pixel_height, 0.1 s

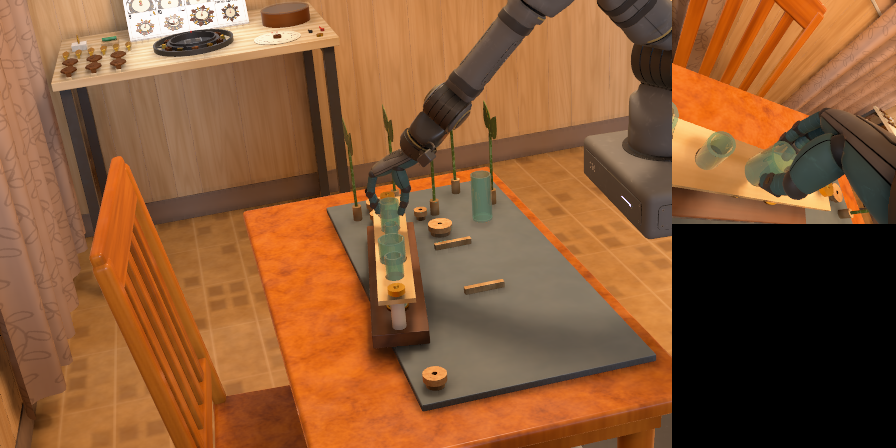R 15 708 1515, -5 100 -4, -91 -3 42, 27, tips 13 18 104, 18 58 106, 3 57 105. Base. Camera 845, -5 43 90, 99 11 0

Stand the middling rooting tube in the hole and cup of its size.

R388210131500500500485t501512497i499490497m501498499 B500500500
